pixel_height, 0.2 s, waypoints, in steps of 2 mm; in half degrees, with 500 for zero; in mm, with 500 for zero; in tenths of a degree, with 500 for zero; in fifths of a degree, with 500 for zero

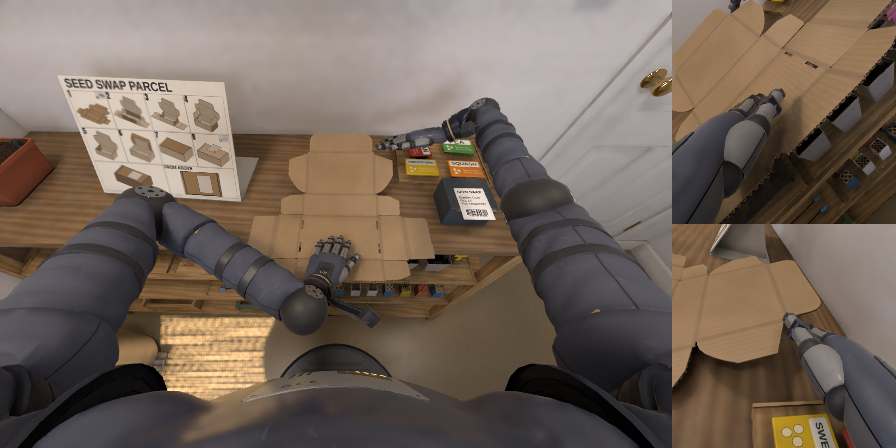R 208 494 544, -29 93 -24, -86 -14 49, 26, tips 55 104 74, 26 141 100, 4 150 106, -17 144 98, -40 123 85. L -3 560 212, 2 99 10, -25 10 -96, 29, tips 55 -104 74, 27 -143 97, 4 -153 102, -18 -145 98, -40 -123 85. Base. Head 0 56. Camera 1364, 0 83 56, 100 0 0

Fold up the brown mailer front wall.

R397167429500500500501t500500500i500503497m500503496 L334280399500500500499t500500500i500500499m500501500r500500501l500500500 B500500500
